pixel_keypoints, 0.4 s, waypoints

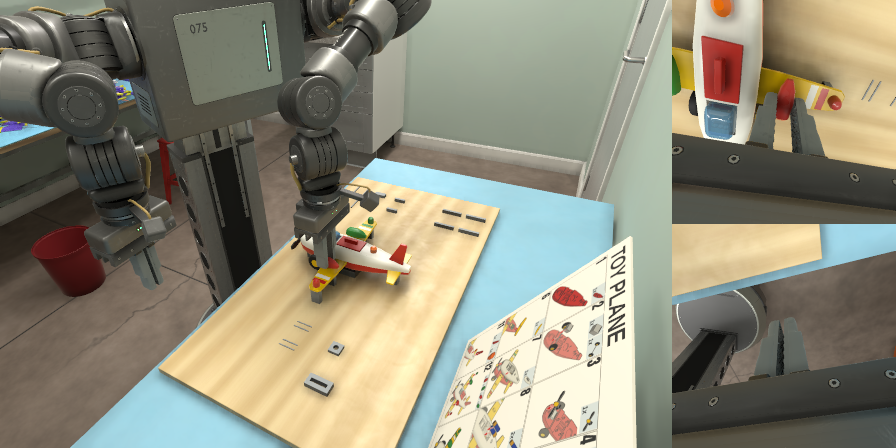R -289 86 664, 4 82 56, -49 51 -71, 3. L -18 61 779, 5 83 56, -49 51 -71, 16. Camera 1364, -4 -82 -56

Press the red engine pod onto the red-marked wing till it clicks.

R293485501323572503310588498 L485470504485558507493545501
